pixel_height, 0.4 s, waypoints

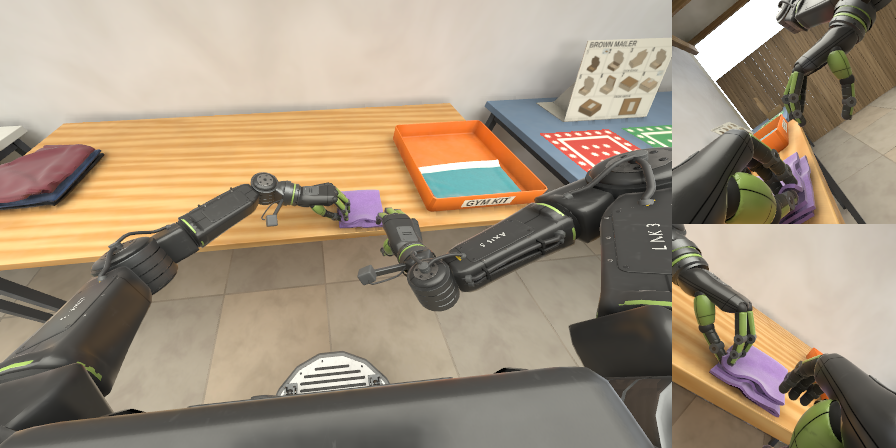R 118 465 326, -9 88 46, -6 -47 88, 58, tips 15 11 124, 21 83 125, 4 83 125, -12 84 122, -27 82 111. L 17 490 408, 58 81 -2, -81 58 -5, 0, tips 16 -42 123, 22 -56 125, 4 -54 124, -13 -51 122, -28 -52 109. Base. Head -5 52. Camera 526, 0 79 62, 100 0 0

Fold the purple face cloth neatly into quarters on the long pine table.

R381235061500500500499t500500500i500501500m500501500r500501500l499503498 L342217034t501483493i499511496m500503499r500500500l500500500 B500500500
